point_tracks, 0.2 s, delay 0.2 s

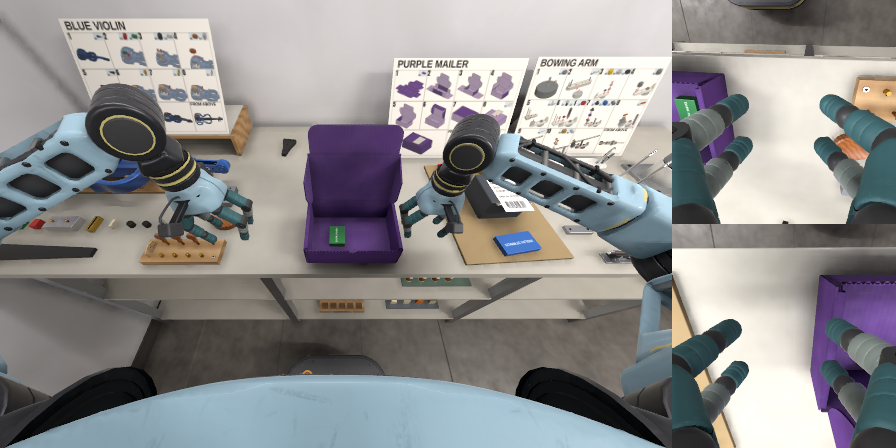R 202 6 518, -1 57 82, -100 0 -1, 59, tips 18 -38 131, 19 37 131, -19 38 131, -19 -37 131. L -209 8 439, 14 57 81, -99 8 11, 50, tips 19 33 131, 19 -33 131, -19 -33 131, -19 33 131. Base. Head 0 55. Camera 541, 0 -57 -82
0: (443.1, 189.7, 0.419)
1: (439.2, 225.4, 0.519)
2: (405.0, 225.4, 0.518)
3: (0.018, -0.038, 0.131)
4: (0.019, 0.037, 0.131)
5: (-0.019, 0.038, 0.131)
6: (-0.019, -0.037, 0.131)
10: (187.5, 183.6, 0.342)
11: (212.0, 228.5, 0.443)
12: (245.6, 225.8, 0.435)
13: (0.019, 0.033, 0.131)
14: (0.019, -0.033, 0.131)
15: (-0.019, -0.033, 0.131)
16: (-0.019, 0.033, 0.131)
base: (0.000, 0.000, 0.000)
head: (0.001, 0.959)

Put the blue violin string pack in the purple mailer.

0: (513.1, 191.5, 0.418)
1: (499.7, 225.7, 0.519)
2: (458.4, 228.7, 0.515)
3: (0.018, -0.050, 0.131)
4: (0.019, 0.050, 0.131)
5: (-0.019, 0.050, 0.131)
6: (-0.019, -0.049, 0.131)
10: (187.7, 183.7, 0.342)
11: (212.1, 228.6, 0.443)
12: (245.7, 225.9, 0.435)
14: (0.019, -0.034, 0.132)
